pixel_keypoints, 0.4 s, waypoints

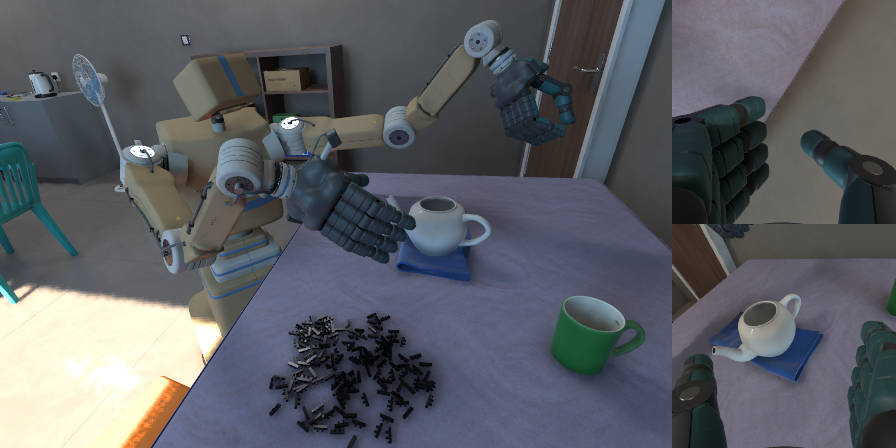R 73 -34 684, 86 21 47, 24 65 -72, 156, tips 0 -97 181, 43 94 184, 14 94 184, -14 94 184, -43 94 184. L 523 -238 829, 64 77 1, 77 -64 2, 37, tips 0 33 181, 43 -30 184, 14 -30 184, -14 -30 184, -43 -30 184. Camera 490, -7 -87 -49

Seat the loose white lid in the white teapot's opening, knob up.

R454458450507445446522537430t500500500i500499500m500499500r500500500l500499500 L684293500724340500708361500t500500500i500500500m500500500r500500500l500500500
